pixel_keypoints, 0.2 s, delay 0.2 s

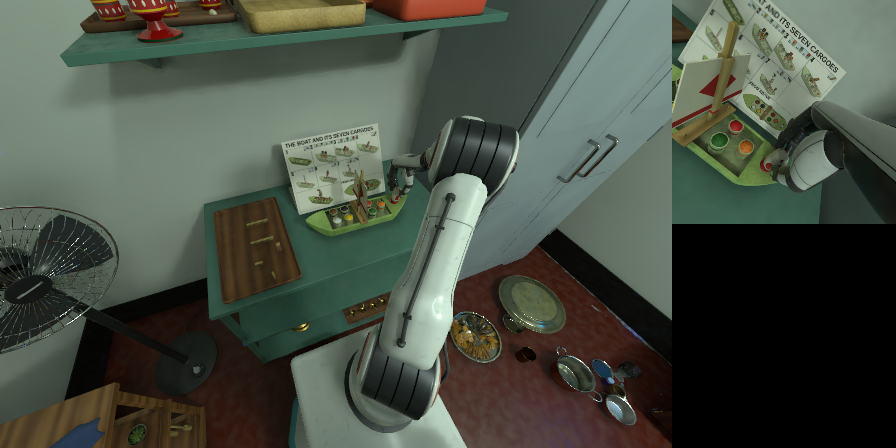R 250 -141 999, -1 63 78, -45 -70 55, 24, tips 21 41 177, 33 88 178, 9 85 178, -14 61 80, -31 60 72. Base. Camera 788, 0 -65 -76

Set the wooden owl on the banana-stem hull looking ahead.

R567413503563452508558445499t500510498i499496499m500493497r500500499l501500500 B500500500
